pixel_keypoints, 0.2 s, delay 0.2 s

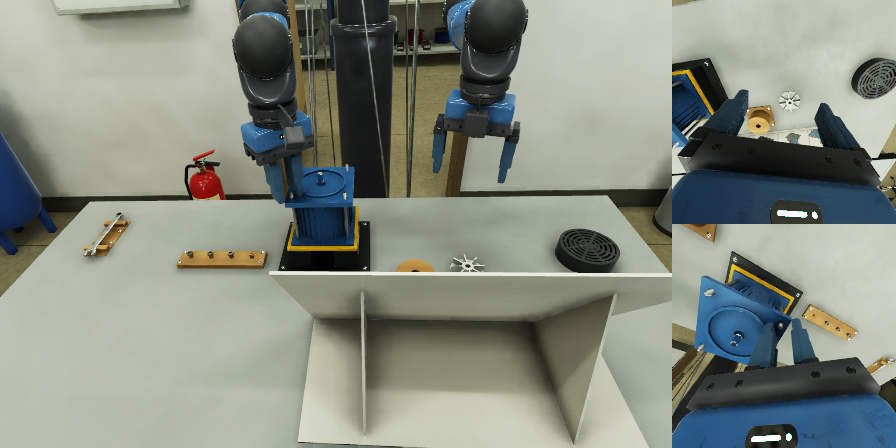R -81 -56 651, 6 78 63, -82 40 -41, 24. L 223 -94 661, 6 78 63, 92 20 -33, 94. Camera 525, -6 -78 -63

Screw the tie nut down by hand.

R440345502460441499442452505 L643311500
